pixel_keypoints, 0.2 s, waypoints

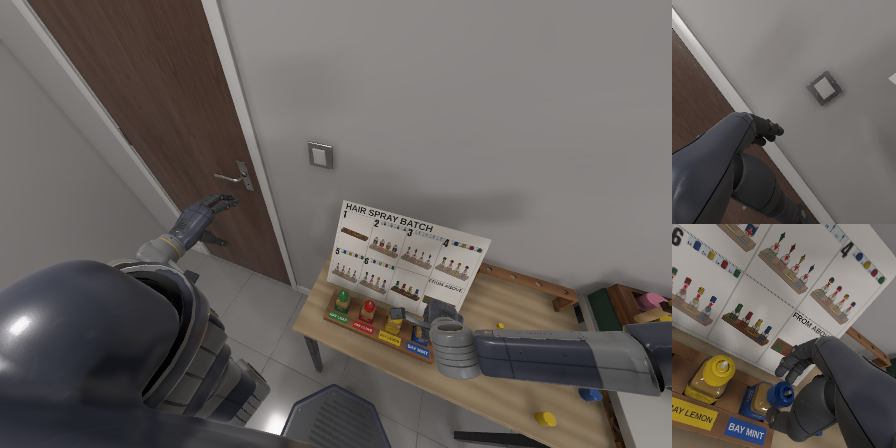R 242 271 596, 1 68 74, 50 -64 58, 37, tips 14 21 124, 24 73 126, 6 73 125, -10 41 60, -22 40 54. L -286 -4 597, 27 -1 96, -27 96 9, 96, tips 15 12 123, 21 -106 124, 4 -106 125, -13 -107 122, -28 -104 102. Base. Camera 733, 0 -67 -74

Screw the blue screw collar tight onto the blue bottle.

R606624499592670491587632508t500499500i500499500m500500500r500500502l501499504 L352497501 B500500500
